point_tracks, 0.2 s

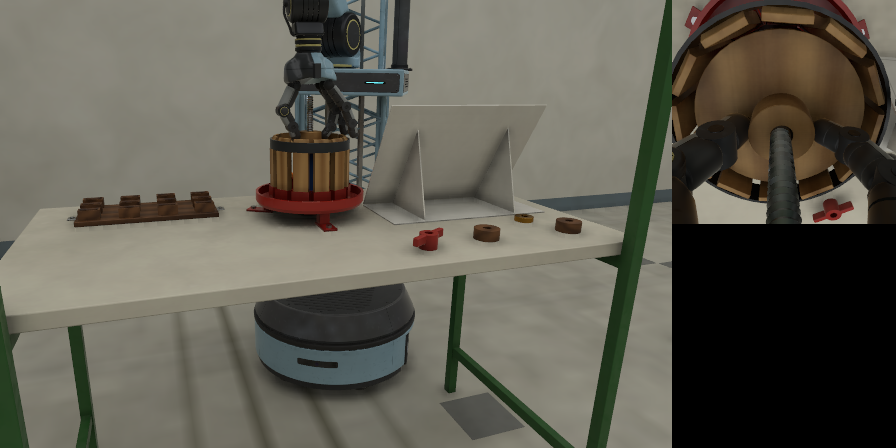R -58 -218 1201, 2 96 29, 94 -12 33, 47, tips 0 -38 176, 30 95 176, 0 32 178, -30 95 176. Base. Camera 1063, 2 -96 -28
0: (308.4, 77.0, 1.166)
1: (296.5, 131.0, 1.190)
2: (323.7, 129.3, 1.212)
3: (0.000, -0.038, 0.176)
4: (0.030, 0.095, 0.176)
5: (0.000, 0.032, 0.178)
6: (-0.030, 0.095, 0.176)
base: (0.000, 0.000, 0.000)

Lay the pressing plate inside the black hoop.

0: (308.1, 76.6, 1.165)
1: (296.0, 130.7, 1.190)
2: (323.6, 128.8, 1.212)
3: (0.000, -0.039, 0.176)
